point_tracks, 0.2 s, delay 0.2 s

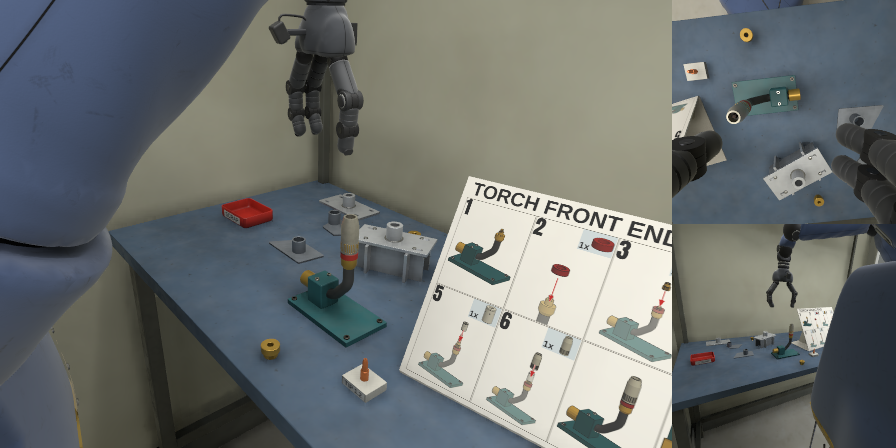R -18 -145 769, -2 91 41, -49 -37 79, 97, tips 0 -65 177, 15 54 178, -15 54 178. Camera 495, 2 -91 -41
0: (324.2, 46.1, 0.719)
1: (342.4, 137.7, 0.723)
2: (306.0, 120.7, 0.815)
3: (0.000, -0.065, 0.177)
4: (0.015, 0.054, 0.178)
5: (-0.015, 0.054, 0.178)

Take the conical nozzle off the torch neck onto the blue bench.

0: (347.7, 87.5, 0.687)
1: (360.5, 179.7, 0.702)
2: (330.8, 163.2, 0.769)
3: (0.000, -0.050, 0.177)
4: (0.015, 0.035, 0.178)
5: (-0.015, 0.035, 0.178)
